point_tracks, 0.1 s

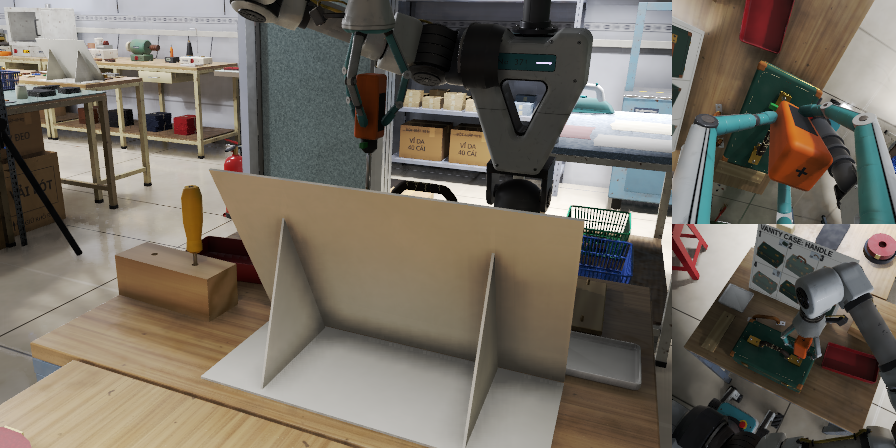R 55 -178 1050, 2 93 38, 49 -34 81, 35, tips 0 -15 197, 25 14 199, -23 14 199. Camera 1222, 1 -95 -32
0: (367.4, 45.9, 1.005)
1: (359.9, 122.0, 1.028)
2: (374.1, 115.5, 1.072)
3: (0.000, -0.015, 0.197)
4: (0.025, 0.014, 0.199)
5: (-0.023, 0.014, 0.199)

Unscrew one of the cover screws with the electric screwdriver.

0: (367.8, 42.9, 1.003)
1: (362.1, 118.3, 1.032)
2: (372.6, 113.6, 1.064)
3: (0.000, 0.009, 0.187)
4: (-0.012, -0.008, 0.183)
5: (0.014, -0.007, 0.183)
